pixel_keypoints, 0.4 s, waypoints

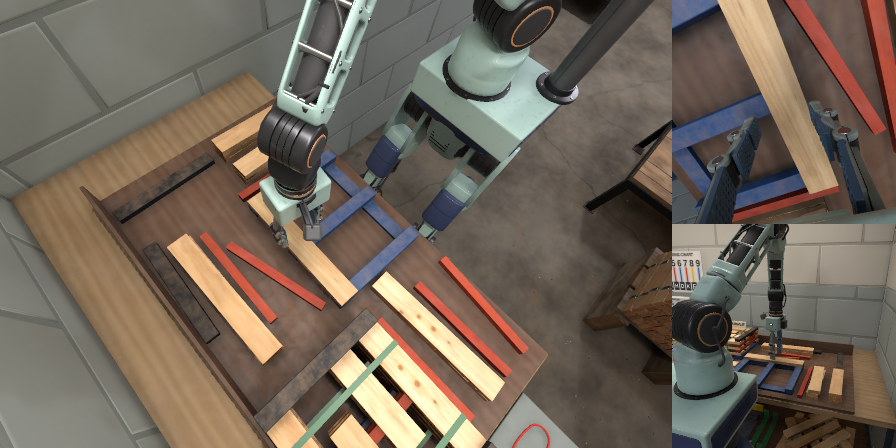R -75 11 675, -8 41 91, -81 50 -30, 59. Base. Camera 1535, 8 -42 -91

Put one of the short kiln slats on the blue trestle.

R449405526473452514431460530 B500500500
